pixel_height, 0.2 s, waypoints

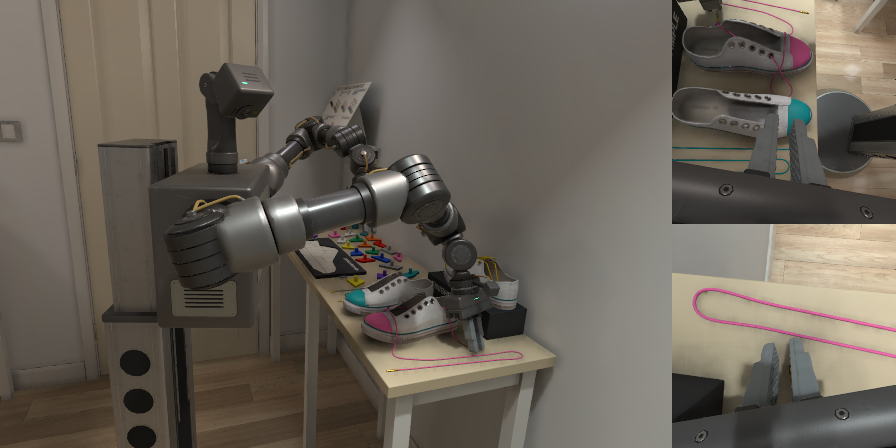R 335 491 863, 21 94 -28, -79 0 -61, 12. L 101 292 1105, 10 81 -58, -99 1 -16, 12. Base. Camera 507, 1 25 97, 100 -4 0

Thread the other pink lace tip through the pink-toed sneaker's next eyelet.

R475344017501500500500 L368228215 B500500500
